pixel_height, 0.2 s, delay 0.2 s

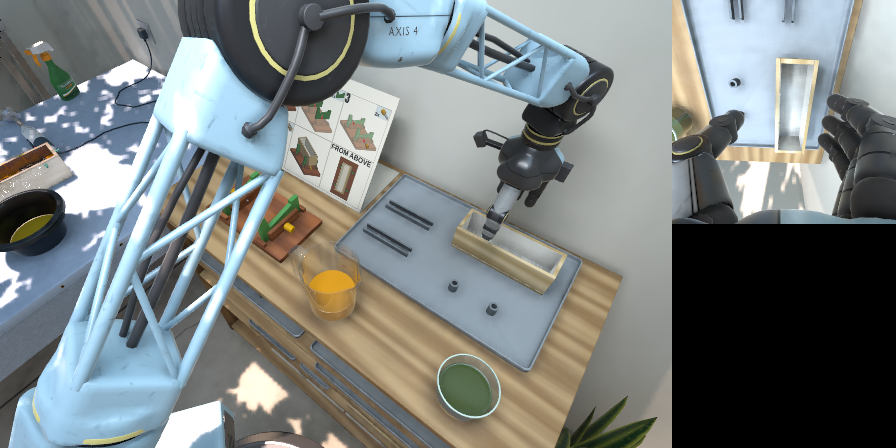R 317 583 498, -2 100 0, 64 1 77, 104, tips 0 -65 176, 30 62 178, 0 62 178, -30 62 178. Base. Camera 756, -3 78 63, 100 4 0

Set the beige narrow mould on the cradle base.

R514226126501500498501t500500500i500500500m500500500r500500500 B500500500
